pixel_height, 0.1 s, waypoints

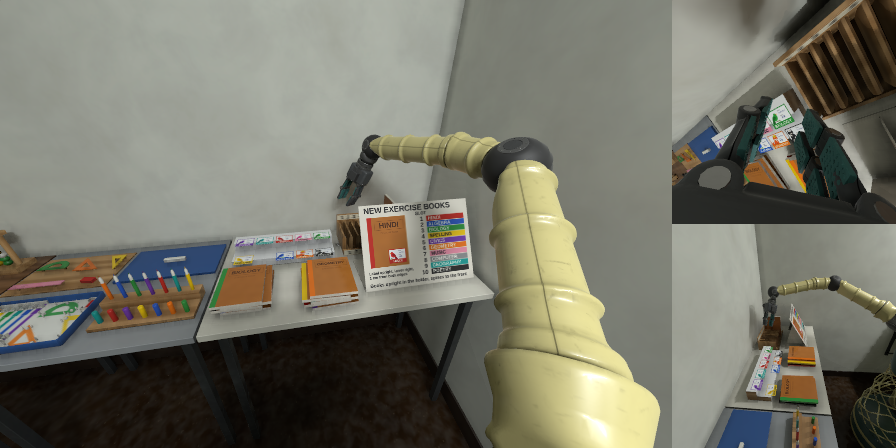R 47 374 930, -40 91 11, 68 37 -63, 39. Base. Head -29 28. Camera 607, 0 47 88, 100 0 0

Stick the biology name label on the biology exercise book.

R335204210498535502500 B500500500 E502501
